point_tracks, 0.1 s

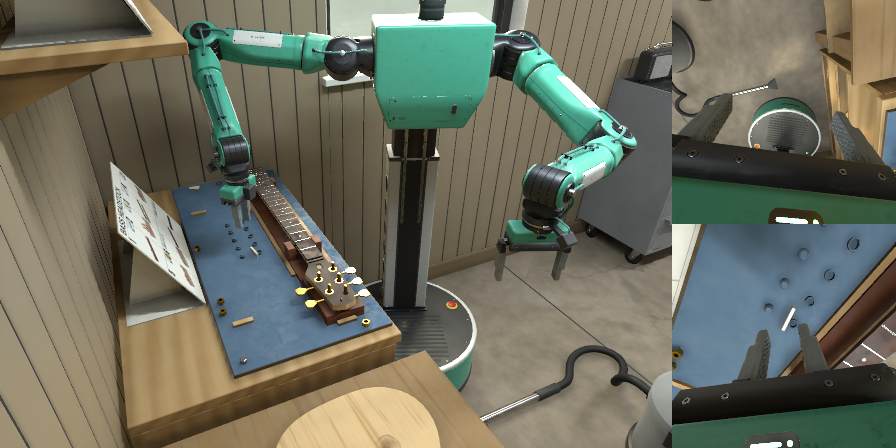R -264 -12 1378, 2 85 52, 38 -49 79, 32. L 403 105 1028, 2 85 53, -100 2 1, 110. Base. Camera 833, -2 -85 -52
0: (236.5, 180.7, 1.316)
1: (236.8, 223.3, 1.358)
2: (246.5, 214.4, 1.399)
10: (537.6, 224.4, 0.965)
11: (495.3, 273.2, 1.029)
12: (557.3, 272.3, 1.027)
base: (0.000, 0.000, 0.000)

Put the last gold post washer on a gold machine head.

0: (228.2, 174.3, 1.349)
1: (227.3, 215.6, 1.393)
2: (239.9, 208.0, 1.430)
10: (537.7, 224.4, 0.965)
11: (495.4, 273.2, 1.029)
12: (557.4, 272.4, 1.027)
